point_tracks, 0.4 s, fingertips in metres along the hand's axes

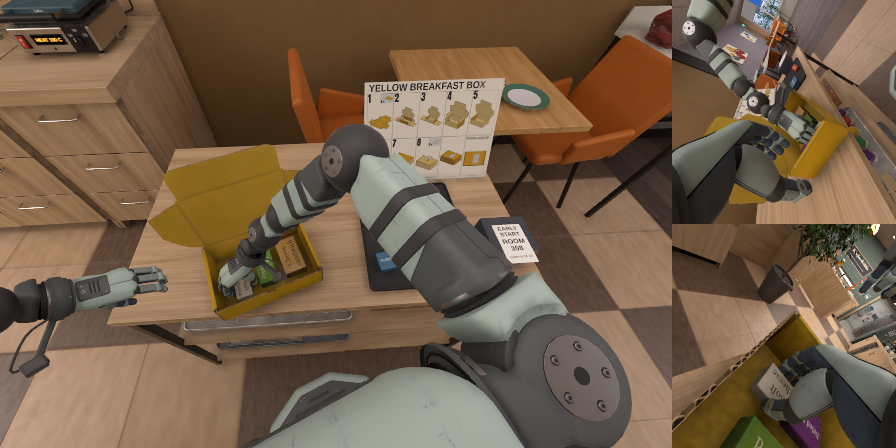R -234 162 695, 0 57 82, -91 34 -24, 35, tips 12 16 104, 18 63 105, 3 63 105, -11 63 102. L -366 135 534, 4 29 96, -89 44 -10, 48, tips 13 -9 105, 18 -69 105, 3 -70 105, -10 -70 102. Base. Head -25 55. Camera 1430, 0 -57 -82
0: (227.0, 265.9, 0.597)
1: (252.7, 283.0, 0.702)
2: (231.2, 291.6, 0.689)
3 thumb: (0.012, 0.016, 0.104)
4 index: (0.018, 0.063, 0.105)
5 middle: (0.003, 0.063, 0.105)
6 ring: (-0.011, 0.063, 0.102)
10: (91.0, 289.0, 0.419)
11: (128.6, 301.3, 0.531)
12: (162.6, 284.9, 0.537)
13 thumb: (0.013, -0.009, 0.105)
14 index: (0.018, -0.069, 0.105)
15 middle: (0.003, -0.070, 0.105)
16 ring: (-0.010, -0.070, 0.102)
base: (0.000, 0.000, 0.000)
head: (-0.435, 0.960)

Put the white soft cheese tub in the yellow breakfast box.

0: (227.4, 266.8, 0.599)
1: (250.1, 284.8, 0.702)
2: (234.6, 290.9, 0.693)
3 thumb: (0.013, 0.036, 0.099)
4 index: (0.017, 0.051, 0.103)
5 middle: (0.003, 0.057, 0.104)
6 ring: (-0.010, 0.059, 0.101)
10: (91.1, 289.0, 0.419)
11: (128.7, 301.3, 0.531)
12: (162.6, 284.9, 0.537)
13 thumb: (0.013, -0.008, 0.105)
14 index: (0.018, -0.070, 0.105)
